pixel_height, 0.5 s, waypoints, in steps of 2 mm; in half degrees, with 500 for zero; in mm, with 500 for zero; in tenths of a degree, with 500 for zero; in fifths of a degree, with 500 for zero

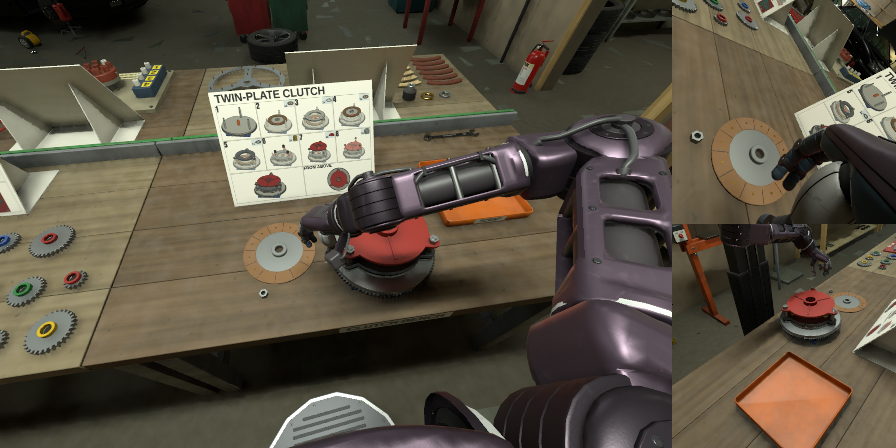R -32 438 288, 0 100 0, -78 0 63, 29, tips 12 19 104, 20 60 105, 5 60 106, -8 34 55, -18 33 50. Base. Head -13 52. Camera 1448, 0 79 62, 100 0 0

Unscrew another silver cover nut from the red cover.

R350242496500524500501t500500500m501501500r500500500l500500500 B500500500
